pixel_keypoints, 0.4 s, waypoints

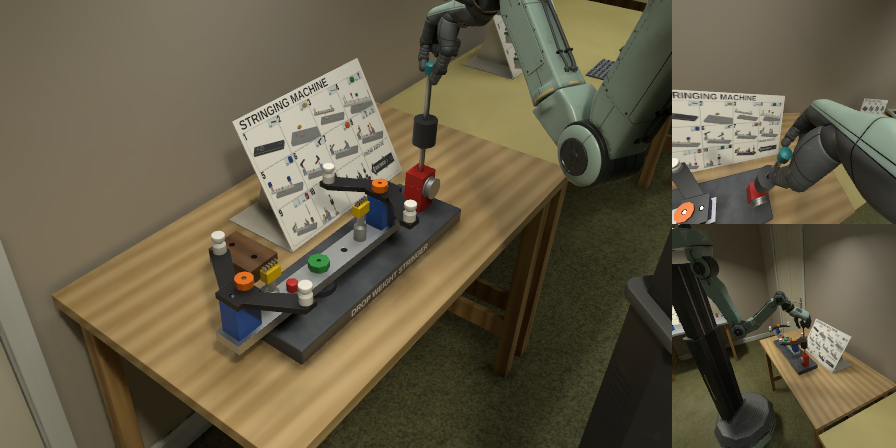R 184 -305 1310, -25 81 53, -24 -58 78, 24, tips 19 26 149, 19 86 150, 8 53 89, -13 49 79. Base. Camera 895, 1 -81 -59

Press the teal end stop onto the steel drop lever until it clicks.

R614176500t500500500i499500500m500500500r500500500
